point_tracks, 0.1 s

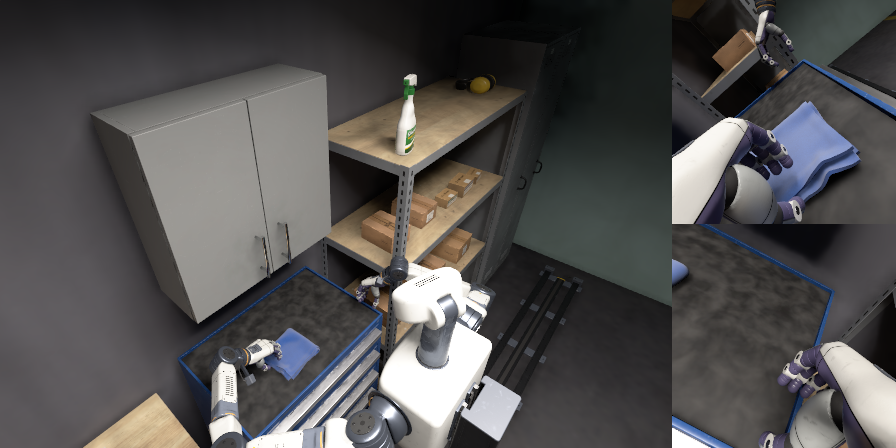R 128 319 1562, -10 93 37, -76 -31 57, 51, tips 15 14 125, 21 80 126, 4 80 126, -12 80 122, -27 82 109. L -227 494 1374, 23 64 73, -66 65 -36, 32, tips 15 -24 124, 21 -70 125, 4 -71 125, -12 -71 122, -28 -73 109. Base. Camera 1252, -2 -81 -59
0: (370.3, 275.4, 1.518)
1: (373.5, 304.9, 1.542)
2: (359.3, 297.6, 1.582)
3: (0.015, 0.014, 0.125)
4: (0.021, 0.080, 0.126)
5: (0.004, 0.080, 0.126)
6: (-0.012, 0.080, 0.122)
7: (-0.027, 0.082, 0.109)
10: (259.1, 347.3, 1.286)
11: (266.5, 366.6, 1.364)
12: (277.0, 355.2, 1.383)
13: (0.015, -0.024, 0.124)
14: (0.021, -0.070, 0.125)
15: (0.004, -0.071, 0.125)
16: (-0.012, -0.071, 0.122)
17: (-0.028, -0.073, 0.109)
base: (0.000, 0.000, 0.000)

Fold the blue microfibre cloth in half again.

0: (370.3, 275.4, 1.518)
1: (373.5, 305.0, 1.541)
2: (359.3, 297.5, 1.582)
4: (0.021, 0.080, 0.125)
5: (0.004, 0.080, 0.125)
6: (-0.012, 0.080, 0.121)
10: (258.9, 349.4, 1.296)
11: (267.2, 367.3, 1.377)
12: (277.2, 356.0, 1.394)
13: (0.015, -0.023, 0.124)
14: (0.021, -0.071, 0.125)
15: (0.004, -0.070, 0.125)
